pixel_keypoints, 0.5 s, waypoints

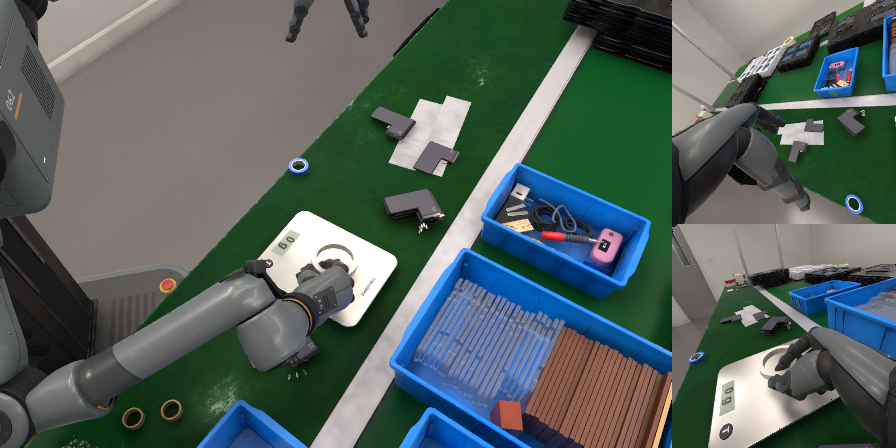R -29 81 884, -21 -12 97, 95 -25 17, 0, tips 25 35 125, 25 58 125, 6 39 64, -13 38 59. L -16 -321 869, 0 60 80, -98 17 -13, 96, tips 17 13 122, 29 -106 123, 6 -107 125, -18 -107 121. Camera 811, 0 -60 -80

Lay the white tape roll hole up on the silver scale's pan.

R493605530475580526486576526t501507498i499494498m500500500r500500500 L489120500
